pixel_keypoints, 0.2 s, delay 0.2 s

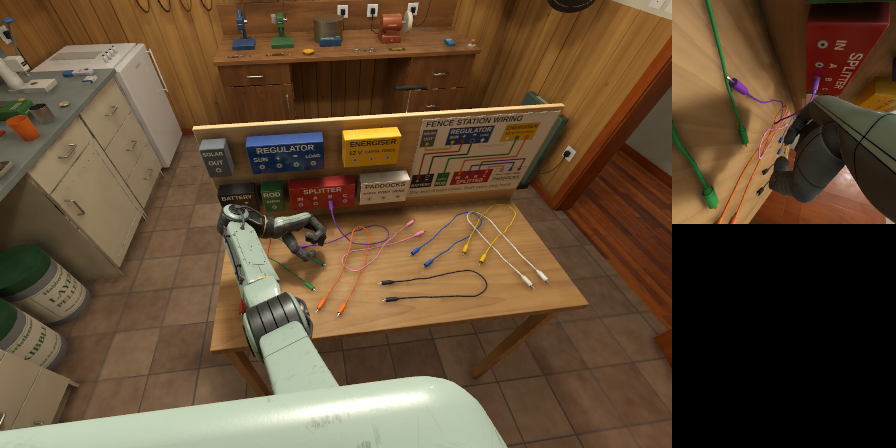R -46 78 883, 71 69 15, 50 -64 58, 12, tips 23 34 129, 24 78 130, 8 52 90, -13 48 79. Base. Head 83 48. Camera 790, 0 -67 -74

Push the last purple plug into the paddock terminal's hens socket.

R455508531t500500500i500500500m500501500r500500500 B500500500
